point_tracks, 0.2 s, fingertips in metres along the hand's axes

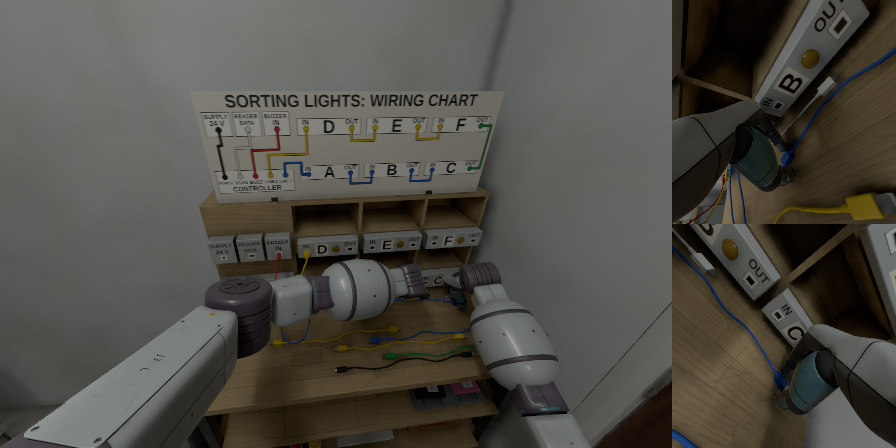R 438 279 889, 35 80 49, -12 -47 87, 16, tips 21 32 154, 23 84 155, 8 54 93. L 86 299 857, -45 84 30, 30 46 -84, 15, tips 21 -33 153, 23 -83 155, 9 -54 92. Base. Head 0 29. Camera 695, 0 -88 -48
0: (452.3, 277.1, 0.831)
1: (459.0, 304.0, 0.874)
2: (453.5, 296.5, 0.905)
3 thumb: (0.021, 0.032, 0.154)
4 index: (0.023, 0.084, 0.155)
5 middle: (0.008, 0.054, 0.093)
10: (376.9, 282.3, 0.821)
11: (361.8, 312.7, 0.842)
12: (357.8, 305.1, 0.872)
13 thumb: (0.021, -0.033, 0.153)
14 index: (0.023, -0.083, 0.155)
15 middle: (0.009, -0.054, 0.092)
base: (0.000, 0.000, 0.000)
head: (-0.001, 0.501)

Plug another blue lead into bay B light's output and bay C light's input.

0: (454.3, 276.2, 0.831)
1: (459.1, 303.8, 0.874)
2: (453.5, 296.3, 0.906)
4 index: (0.022, 0.083, 0.155)
10: (376.2, 281.2, 0.827)
11: (362.1, 312.3, 0.845)
12: (357.4, 304.8, 0.874)
14 index: (0.023, -0.084, 0.155)
